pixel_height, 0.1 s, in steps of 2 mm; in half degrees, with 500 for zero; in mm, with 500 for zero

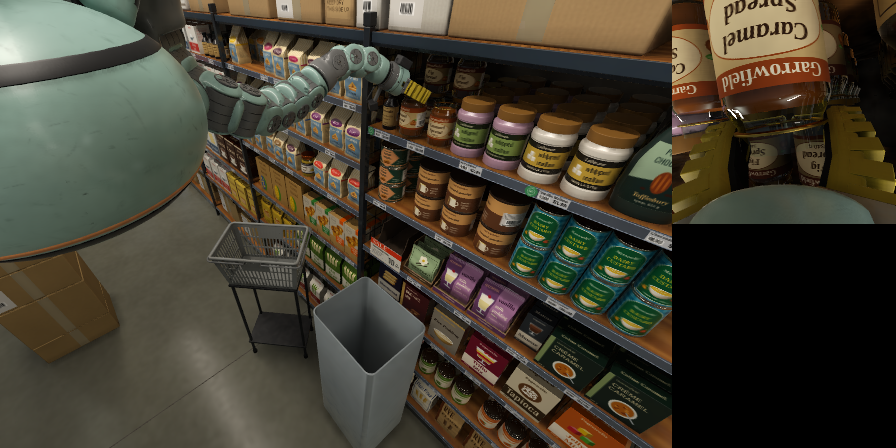R 225 248 903, 84 48 25, -28 -1 96, 55. Camera 1901, -1 62 79, 100 2 0

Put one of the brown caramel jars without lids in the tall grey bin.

R417090829500499500486
